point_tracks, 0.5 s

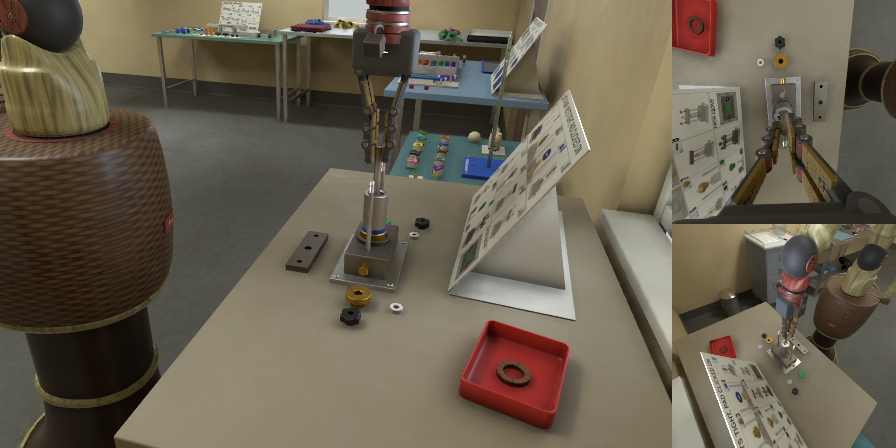R 68 -119 807, -3 90 44, -97 -14 22, 10. Base. Camera 1263, 3 -90 -44
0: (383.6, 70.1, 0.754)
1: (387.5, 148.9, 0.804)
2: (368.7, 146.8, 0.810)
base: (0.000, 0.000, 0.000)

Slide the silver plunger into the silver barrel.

0: (382.8, 77.4, 0.758)
1: (383.6, 155.0, 0.810)
2: (371.1, 153.6, 0.814)
